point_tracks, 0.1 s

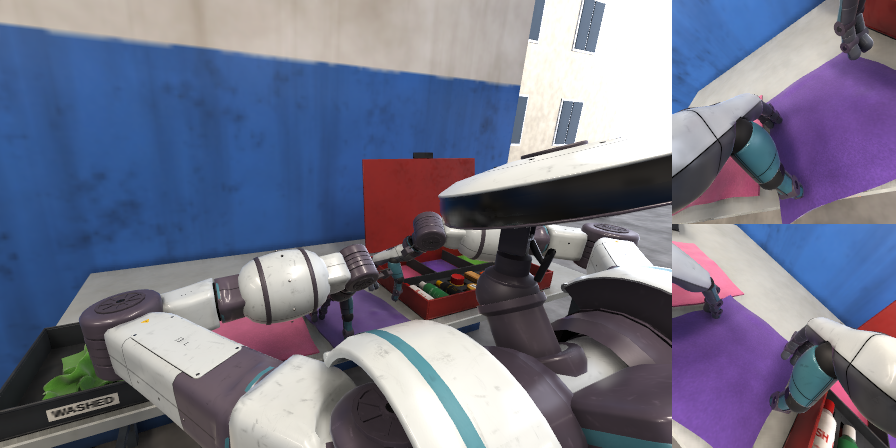R 150 208 1003, -5 96 28, -69 -23 69, 65, tips 21 15 153, 30 101 155, 6 101 155. L -6 287 880, -1 97 25, 58 21 -79, 118, tips 22 4 153, 30 -134 151, 6 -135 152. Base. Camera 1361, 2 -96 -28
0: (386.2, 253.6, 0.969)
1: (393.7, 294.3, 0.974)
2: (372.3, 284.1, 1.032)
3: (0.021, 0.015, 0.153)
4: (0.030, 0.101, 0.155)
5: (0.006, 0.101, 0.155)
10: (333.4, 286.9, 0.850)
11: (348.2, 339.3, 0.825)
12: (319.5, 315.8, 0.934)
13: (0.022, 0.004, 0.153)
14: (0.030, -0.134, 0.151)
15: (0.006, -0.135, 0.152)
base: (0.000, 0.000, 0.000)

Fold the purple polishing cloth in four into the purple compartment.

0: (386.1, 253.6, 0.969)
1: (393.6, 294.4, 0.974)
2: (372.2, 284.2, 1.032)
3: (0.021, 0.016, 0.153)
4: (0.030, 0.101, 0.154)
5: (0.006, 0.101, 0.154)
10: (334.3, 288.4, 0.848)
11: (348.7, 340.2, 0.825)
12: (321.4, 318.4, 0.928)
13: (0.022, 0.001, 0.154)
14: (0.030, -0.124, 0.155)
15: (0.006, -0.129, 0.155)
